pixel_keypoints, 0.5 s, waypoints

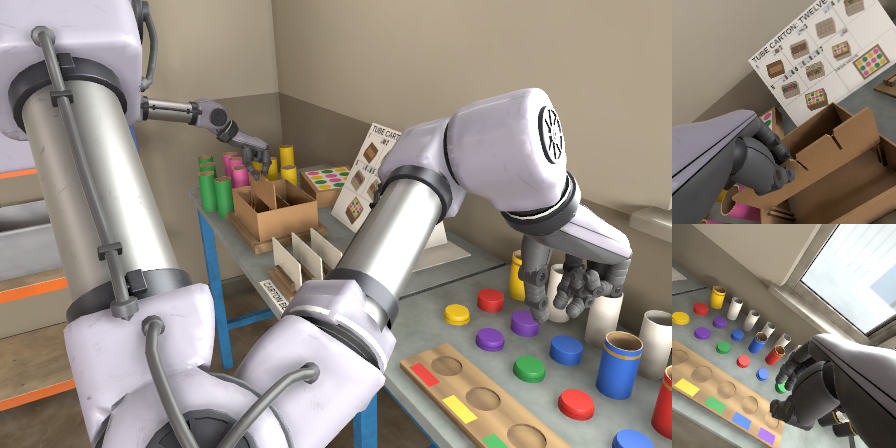R 230 86 533, 4 91 41, 89 -22 40, 21, tips 15 29 124, 22 65 125, 5 65 125, -11 40 66, -27 37 60. L -214 -136 1411, 10 90 43, -88 29 -38, 0, tips 14 -40 124, 21 -52 125, 5 -54 125, -12 -43 56, -28 -40 51. Base. Camera 1374, -4 -92 -40

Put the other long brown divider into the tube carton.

R732462500703627502727613499t500500500i500500499m500500500r500500500l500501499 L416382508421445509427442509t502487495i499508497m500505498r500500500l500500500 B500500500
